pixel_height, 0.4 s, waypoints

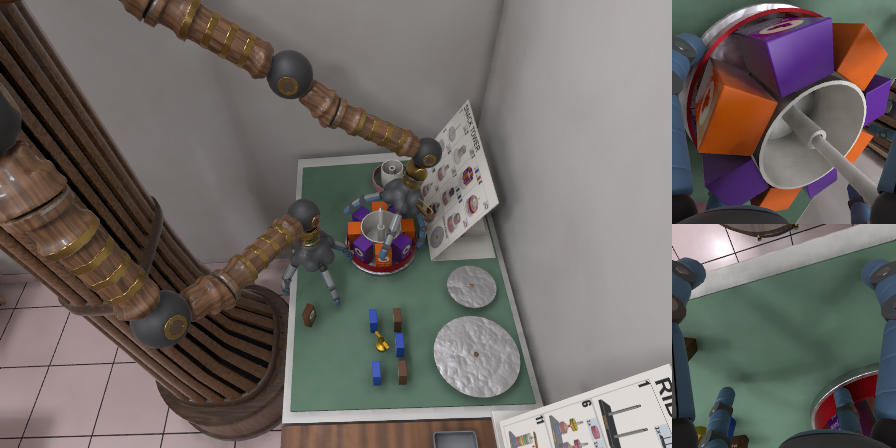R -160 1148 691, 0 100 0, 86 0 50, 195, tips 0 -108 179, 107 0 179, 1 110 178, -108 0 179. L 52 1118 815, -39 89 -23, -18 -32 -93, 195, tips 0 137 162, 108 1 178, -1 -108 177, -134 0 164. Base. Camera 1195, -7 79 60, 100 9 0

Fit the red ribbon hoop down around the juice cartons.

R317272046500500500499t500500500i501500500m499504499r500500500 L385229076499500501500t500500500i514500493m500485494r498500499 B500500500
